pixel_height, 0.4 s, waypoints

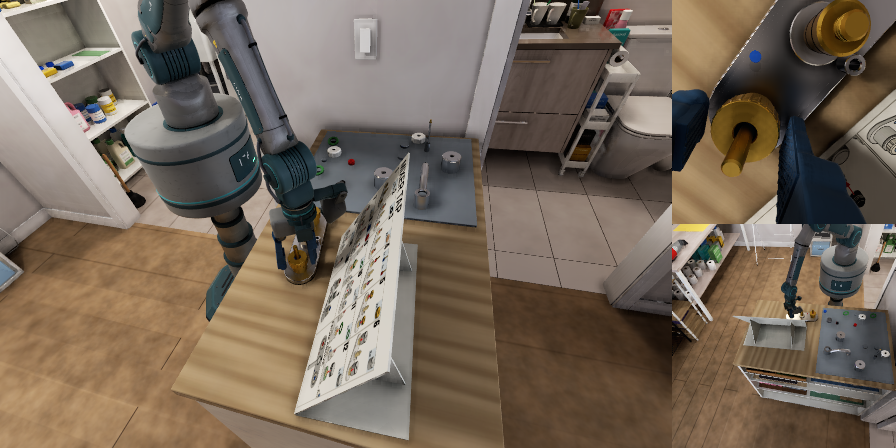R -107 569 476, 1 100 0, 97 -1 24, 54. Base. Camera 615, -6 70 71, 100 8 0

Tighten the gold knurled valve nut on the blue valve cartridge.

R306252046500449500500
